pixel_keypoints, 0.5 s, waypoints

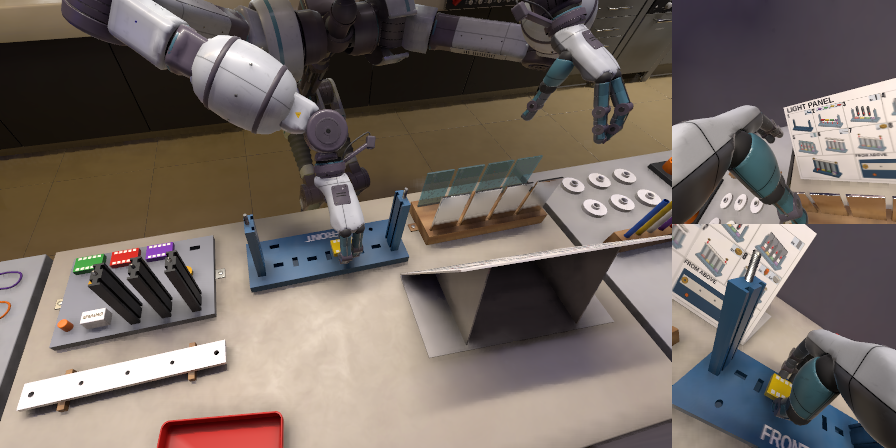R 23 44 772, -1 65 76, 23 74 -63, 32, tips 21 31 153, 30 83 155, 6 84 154. L 455 -202 676, -1 80 60, -61 -48 63, 119, tips 21 14 152, 30 -130 154, 6 -130 154. Camera 669, 2 -63 -78

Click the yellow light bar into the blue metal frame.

R512479512507521505512541517t502523494i500483496m500494497 L754251500692333500763365500
